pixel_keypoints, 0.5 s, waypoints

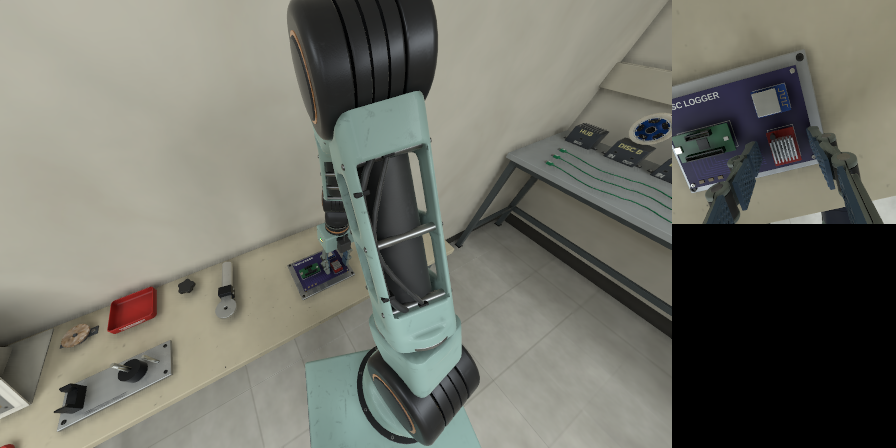R 1 128 728, -1 67 74, 88 -34 32, 56. Base. Camera 673, 0 -67 -74

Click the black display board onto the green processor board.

R507493478493539479517524484 B500500500
